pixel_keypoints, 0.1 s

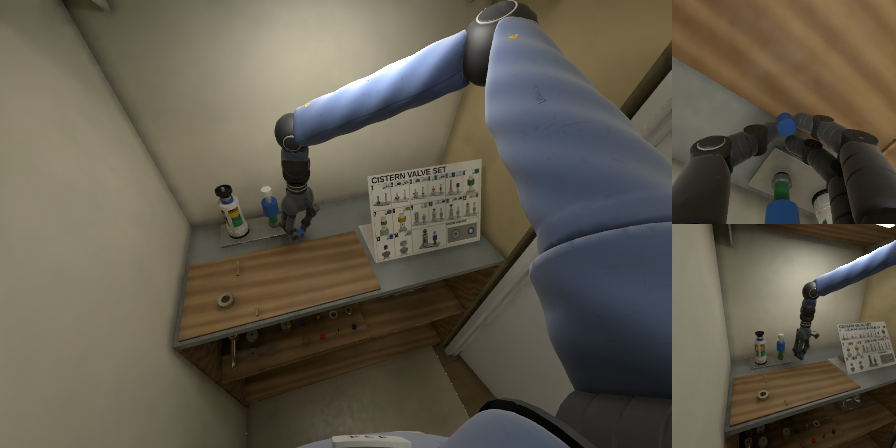R -126 19 878, -6 70 71, -69 48 -53, 11, tips 0 -17 176, 15 20 179, -15 12 176. Camera 1542, 0 -71 -70

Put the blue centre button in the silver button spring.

R450450478455489477450493483t500506498i500490497m500500500
